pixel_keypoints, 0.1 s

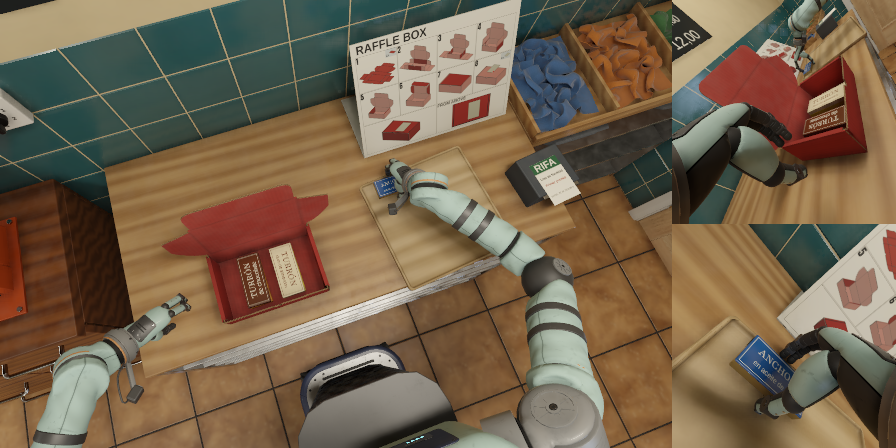R 152 -103 1065, -1 29 96, -33 -90 27, 59, tips 13 4 105, 18 74 105, 3 77 105. L -321 189 838, 15 8 98, -58 82 2, 35, tips 12 -16 104, 18 -63 105, 3 -64 105. Base. Camera 1010, 1 -30 -95

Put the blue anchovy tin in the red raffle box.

R565410506562458505553423504t500500500i500500500m499495500 L307650501336651500349621501t500500500i500500500m500500500 B500500500
